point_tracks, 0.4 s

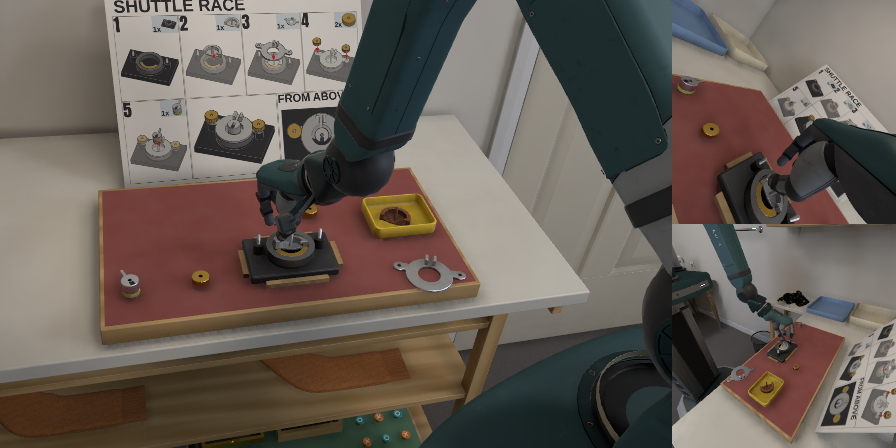R -81 3 954, -14 67 73, -58 -65 49, 5, tips 15 34 123, 16 65 126, 6 44 74. Base. Camera 689, 9 -78 -62
0: (283.1, 160.3, 0.867)
1: (280.9, 231.0, 0.948)
2: (270.9, 218.8, 0.960)
3: (0.015, 0.034, 0.123)
4: (0.016, 0.065, 0.126)
5: (0.006, 0.044, 0.074)
base: (0.000, 0.000, 0.000)

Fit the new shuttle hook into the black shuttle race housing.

0: (294.0, 155.8, 0.868)
1: (292.2, 228.7, 0.947)
2: (280.8, 214.6, 0.962)
3: (0.015, 0.029, 0.124)
4: (0.015, 0.065, 0.126)
5: (0.006, 0.044, 0.075)
